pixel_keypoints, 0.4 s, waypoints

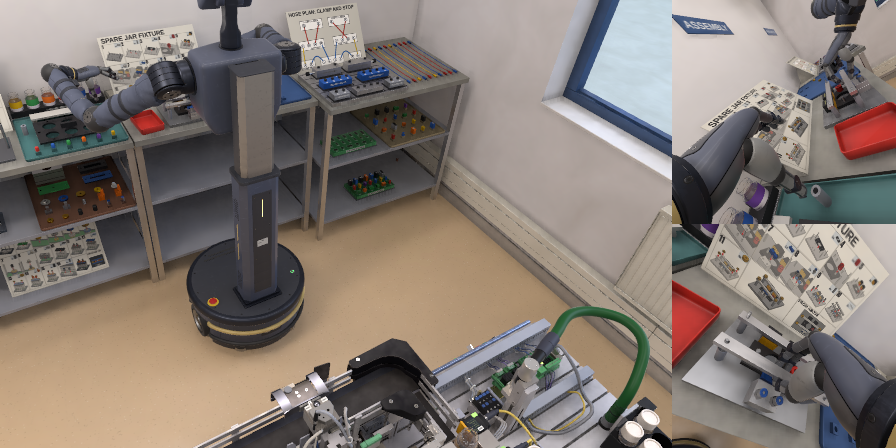R -617 -528 2320, -11 74 67, -50 -62 60, 12, tips 15 32 124, 24 59 125, 6 59 125, -10 42 56, -22 42 51. L -938 -555 2217, 26 42 87, -60 78 -20, 96, tips 15 12 123, 21 -106 124, 4 -106 125, -13 -107 122, -28 -104 102. Base. Camera 1247, 8 -75 -65

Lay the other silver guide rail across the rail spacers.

R353277501357317503355313499t504524491i498487496m499489495r500500500l500500500 L251267500 B500500500
